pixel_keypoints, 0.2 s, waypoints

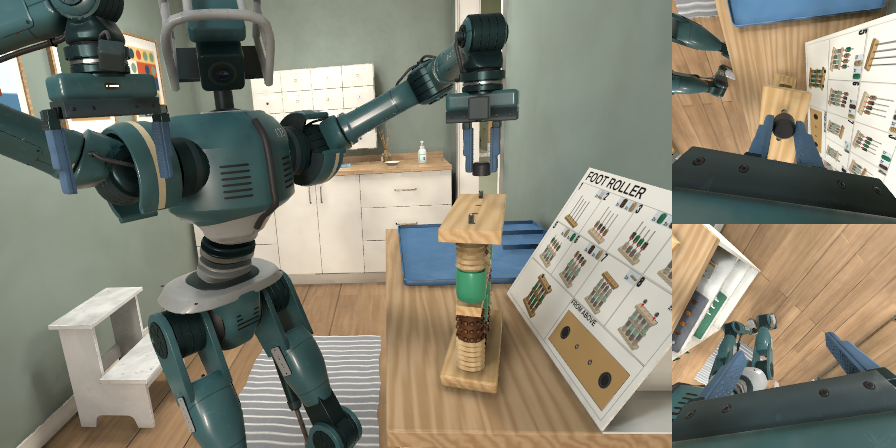R -271 -61 566, 7 97 25, -67 23 -71, 110. L 249 -101 769, 7 97 24, 90 4 -42, 29. Base. Camera 408, -7 -97 -25

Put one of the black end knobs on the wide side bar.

R267278500 L645319506650426513638427498 B500500500
